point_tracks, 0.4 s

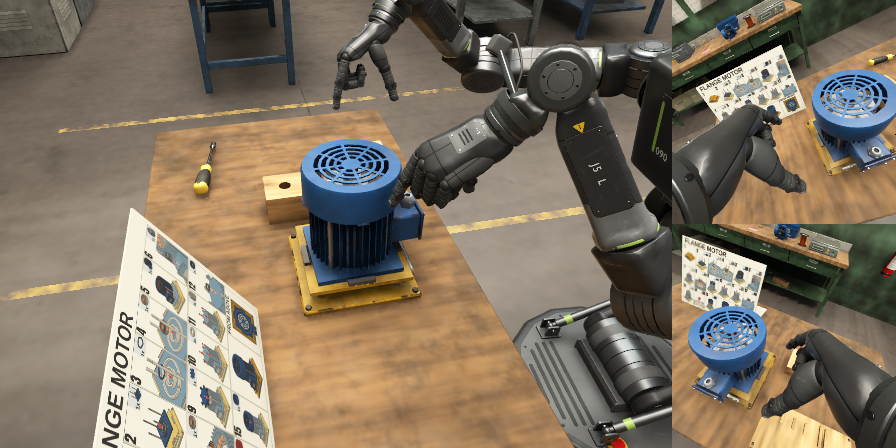R 54 -235 943, 13 95 27, -96 19 -19, 69, tips 15 -10 123, 15 103 124, 6 43 74, -10 40 66, -21 39 60. L 135 -44 706, -6 58 81, 96 -18 20, 69, tips 15 10 123, 16 -104 124, 6 -44 74, -10 -41 66, -21 -39 60. Base. Camera 702, -1 -77 -64
0: (356.1, 30.3, 0.910)
1: (385.9, 94.6, 0.952)
2: (340.9, 101.1, 0.935)
3: (0.015, -0.010, 0.123)
4: (0.015, 0.103, 0.124)
5: (0.006, 0.043, 0.074)
6: (-0.010, 0.040, 0.066)
7: (-0.021, 0.039, 0.060)
10: (452.3, 129.8, 0.608)
11: (460.1, 186.7, 0.715)
12: (401.7, 197.5, 0.697)
13: (0.015, 0.010, 0.123)
14: (0.016, -0.104, 0.124)
15: (0.006, -0.044, 0.074)
16: (-0.010, -0.041, 0.066)
17: (-0.021, -0.039, 0.060)
base: (0.000, 0.000, 0.000)

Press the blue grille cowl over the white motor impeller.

0: (366.3, 13.7, 0.918)
1: (396.2, 77.9, 0.959)
2: (351.5, 84.6, 0.942)
6: (-0.010, 0.041, 0.066)
10: (485.7, 124.3, 0.577)
11: (489.6, 184.4, 0.683)
12: (429.2, 196.1, 0.666)
14: (0.015, -0.103, 0.124)
16: (-0.009, -0.041, 0.065)
17: (-0.021, -0.039, 0.059)
